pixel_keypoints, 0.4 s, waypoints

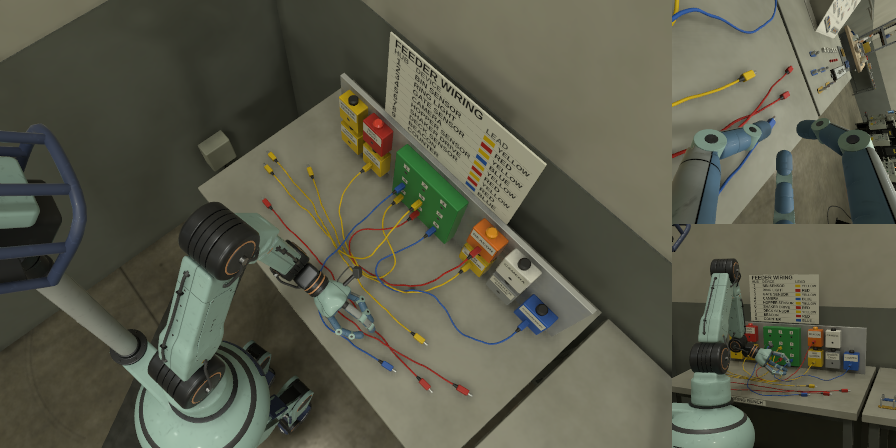R 72 249 1222, 72 66 21, -34 61 -72, 31, tips 0 -24 146, 21 12 146, -20 12 147. Base. Camera 1343, -5 -40 -92

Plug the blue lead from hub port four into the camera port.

R500645504537685503526711500t500500500i500500500m501500499
